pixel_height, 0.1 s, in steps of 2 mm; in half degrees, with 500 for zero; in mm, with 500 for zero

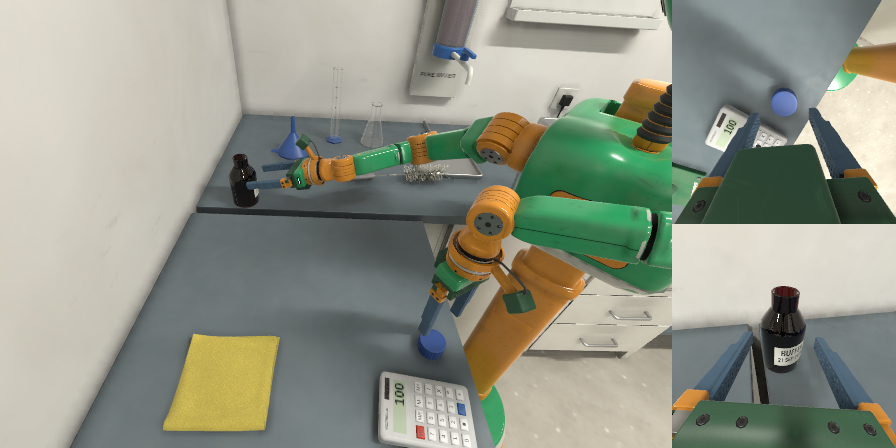R -171 466 705, -93 30 23, 25 3 97, 80. L 203 463 300, 0 100 0, 86 0 51, 64. Camera 1416, 4 66 75, 100 -6 0

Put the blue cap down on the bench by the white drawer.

R269167490500500500500 L446307491500500500500
